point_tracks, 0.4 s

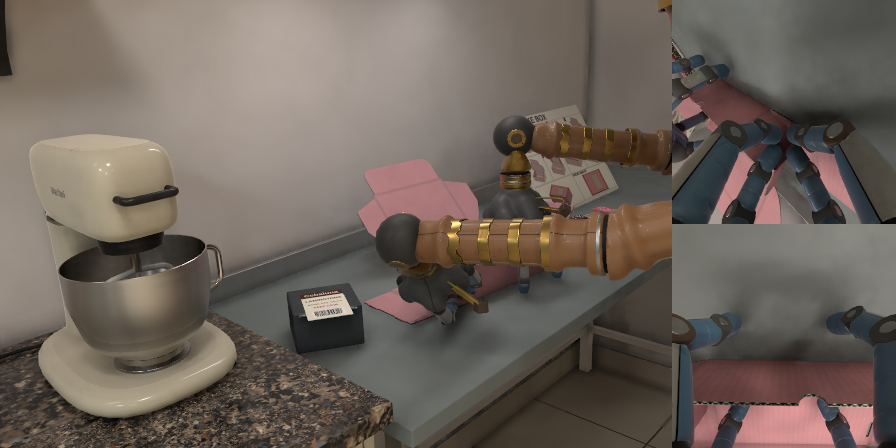R 379 99 1250, 10 96 25, -98 6 17, 130, tips 0 -75 179, 75 0 179, 1 74 179, -76 0 179. L 215 130 1125, 41 37 83, 4 91 -42, 15, tips 0 18 179, 17 0 178, 1 -17 179, -17 0 179. Base. Camera 1351, -8 -96 -27
0: (515.6, 214.9, 1.220)
1: (554.8, 268.9, 1.237)
2: (480.3, 272.2, 1.263)
3: (0.000, -0.075, 0.179)
4: (0.075, 0.000, 0.179)
5: (0.001, 0.074, 0.179)
6: (-0.076, 0.000, 0.179)
10: (431.8, 272.9, 1.025)
11: (450.8, 301.3, 1.118)
12: (448.6, 283.3, 1.132)
13: (0.000, 0.018, 0.179)
14: (0.017, 0.000, 0.178)
15: (0.001, -0.017, 0.179)
16: (-0.017, 0.000, 0.179)
base: (0.000, 0.000, 0.000)

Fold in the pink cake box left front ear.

0: (514.7, 218.3, 1.226)
1: (554.9, 271.5, 1.240)
2: (482.1, 276.8, 1.265)
5: (0.002, 0.071, 0.180)
6: (-0.078, 0.002, 0.179)
10: (411.3, 257.9, 1.071)
11: (442.9, 288.0, 1.148)
12: (439.1, 271.2, 1.167)
14: (0.017, 0.000, 0.179)
15: (-0.001, -0.018, 0.180)
16: (-0.018, 0.000, 0.179)
